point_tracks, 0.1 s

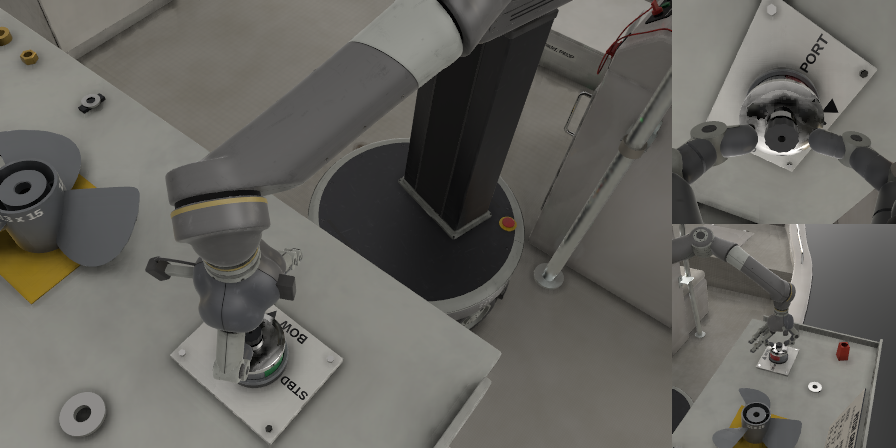R -110 140 797, 0 58 82, 19 -80 57, 42, tips 0 -34 157, 30 119 161, 0 31 160, -30 120 161. Camera 816, 1 -58 -82
0: (238.5, 285.0, 0.699)
1: (243.4, 353.4, 0.779)
2: (256.4, 310.0, 0.815)
3: (0.000, -0.034, 0.157)
4: (0.030, 0.119, 0.161)
5: (0.000, 0.031, 0.160)
6: (-0.030, 0.120, 0.161)

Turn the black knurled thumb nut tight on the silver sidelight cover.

0: (237.4, 274.0, 0.684)
1: (241.1, 349.8, 0.760)
2: (256.1, 298.7, 0.802)
3: (0.000, -0.040, 0.164)
4: (0.030, 0.124, 0.158)
5: (0.000, 0.042, 0.171)
6: (-0.030, 0.124, 0.157)
